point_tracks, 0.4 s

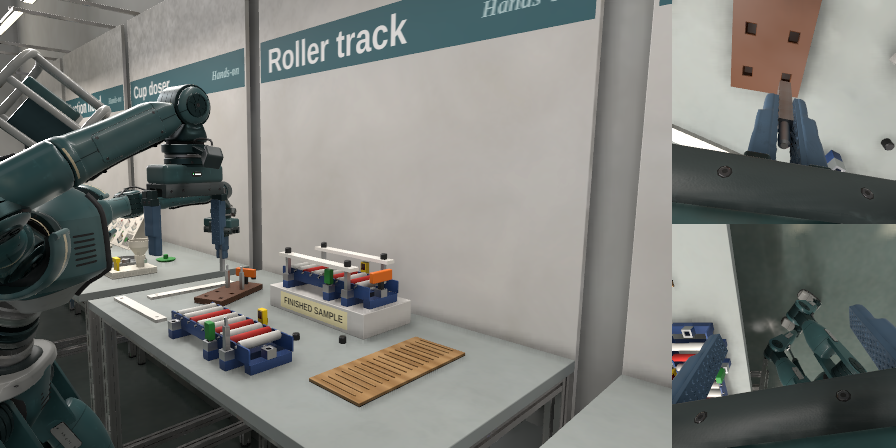R -232 28 764, -1 99 13, -56 10 -82, 110. L -374 100 1596, -1 99 13, 90 7 -43, 11. Base. Camera 468, 1 -99 -13
0: (185.0, 164.2, 0.749)
1: (218.9, 235.9, 0.817)
2: (151.6, 247.0, 0.711)
10: (220.3, 217.3, 1.580)
11: (224.9, 254.0, 1.589)
12: (217.3, 253.1, 1.602)
base: (0.000, 0.000, 0.000)

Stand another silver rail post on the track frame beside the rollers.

10: (230.6, 219.3, 1.489)
11: (233.7, 258.1, 1.499)
12: (228.8, 257.4, 1.509)
